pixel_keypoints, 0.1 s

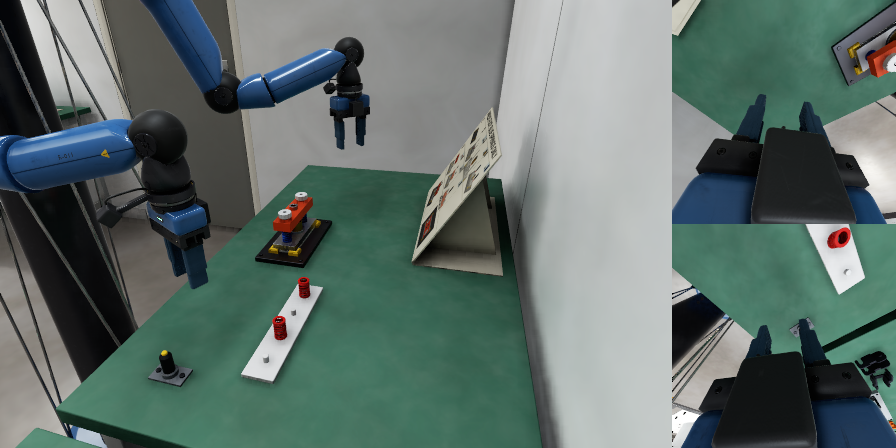R -237 79 670, 3 89 46, 72 30 -62, 42. L 39 -221 1118, 3 89 46, -90 23 -38, 50. Base. Camera 512, -3 -89 -46

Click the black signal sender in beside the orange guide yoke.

R326487462331580462355599470 L513309500 B500500500
